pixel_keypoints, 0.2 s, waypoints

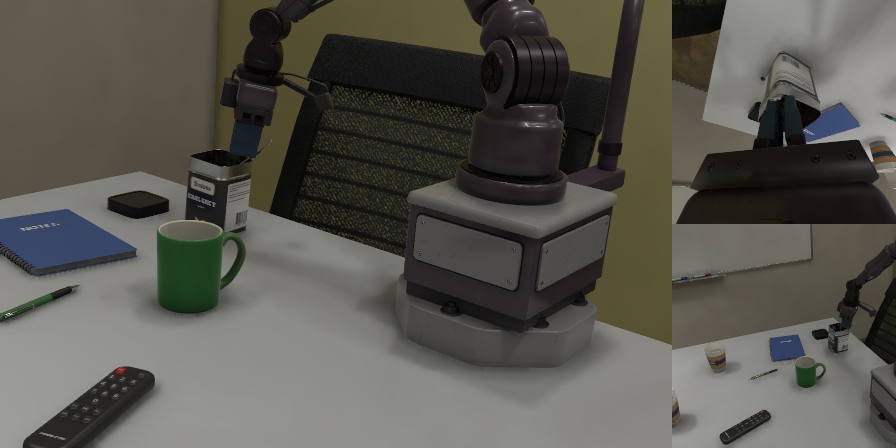R -136 -115 1439, -24 91 34, 11 37 -92, 7. Camera 479, 7 -95 -31

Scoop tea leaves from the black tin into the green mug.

R443269505414379499414385503
